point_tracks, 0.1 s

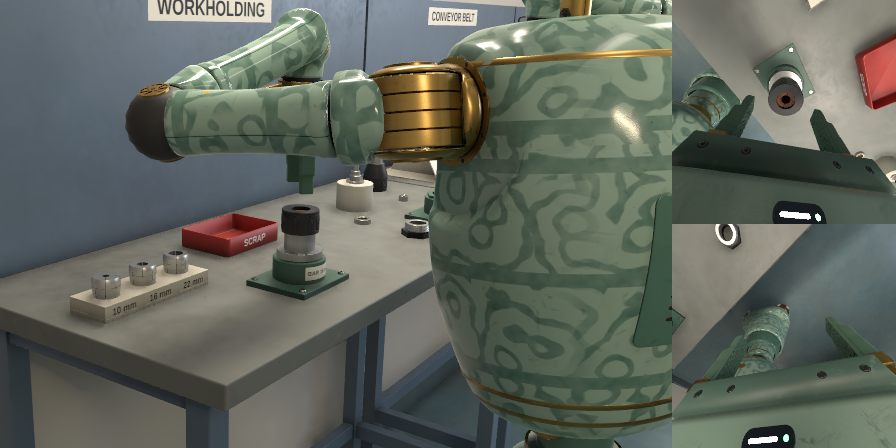R 350 -202 1426, -4 97 25, 86 -10 51, 110. L -56 -68 1239, -3 97 26, -26 -26 93, 79. Base. Camera 422, 4 -97 -26
0: (540.7, 38.8, 1.395)
1: (505.9, 109.5, 1.393)
2: (559.9, 107.6, 1.459)
10: (300.3, 100.2, 1.208)
11: (291.7, 172.5, 1.285)
12: (306.0, 185.8, 1.193)
base: (0.000, 0.000, 0.000)

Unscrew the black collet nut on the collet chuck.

10: (301.9, 117.9, 1.219)
11: (296.0, 188.7, 1.295)
12: (304.7, 202.8, 1.203)
